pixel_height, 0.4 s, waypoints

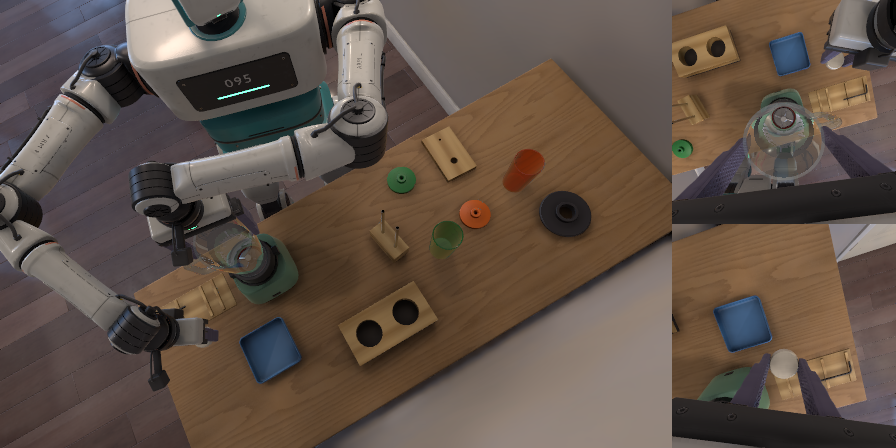R -402 898 39, 0 100 0, -100 0 -7, 44. L -310 748 218, 0 100 0, -93 0 -36, 119. Base. Camera 1067, -11 95 31, 99 11 0

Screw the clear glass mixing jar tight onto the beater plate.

R201336168500500500490 L224240312501535499490 B500500500
